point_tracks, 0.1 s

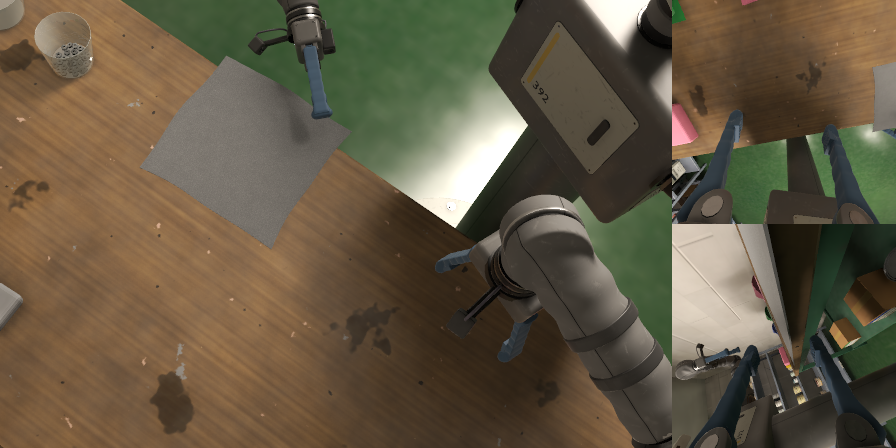R -23 -185 1411, 18 97 -15, 3 15 99, 80. L 186 107 1059, -11 35 93, -55 -80 24, 124. Camera 1261, 11 -35 -93
0: (309.2, 51.2, 1.429)
1: (320.0, 107.9, 1.361)
2: (322.8, 124.0, 1.460)
10: (505.8, 279.0, 0.947)
11: (445.7, 260.2, 1.076)
12: (510.9, 351.8, 1.042)

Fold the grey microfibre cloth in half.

0: (309.2, 51.0, 1.429)
1: (320.6, 111.2, 1.381)
2: (322.2, 120.8, 1.440)
10: (505.9, 279.0, 0.947)
11: (445.8, 260.2, 1.076)
12: (511.0, 351.8, 1.042)
